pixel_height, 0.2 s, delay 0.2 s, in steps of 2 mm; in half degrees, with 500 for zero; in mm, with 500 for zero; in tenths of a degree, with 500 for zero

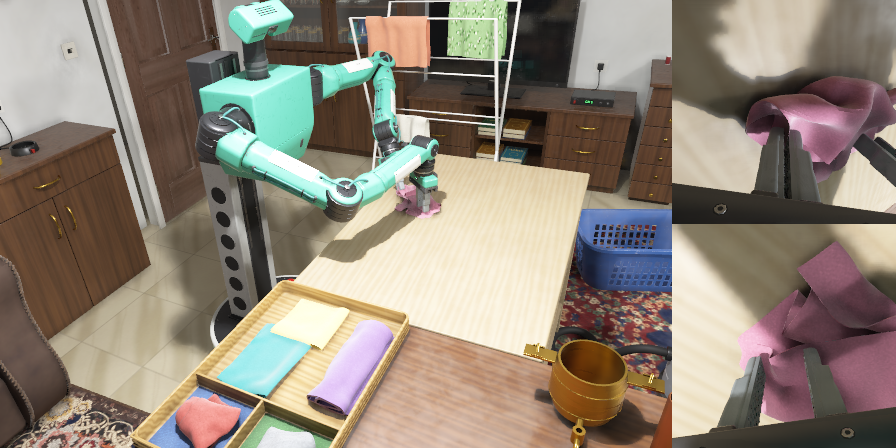R 234 861 1558, 0 100 0, -35 0 94, 32. L 174 857 1699, 21 84 -51, 56 -53 -64, 2. Base. Camera 1668, -3 51 86, 100 7 0

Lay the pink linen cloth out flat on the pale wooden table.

R422208398 L400186406500500500498 B500500500
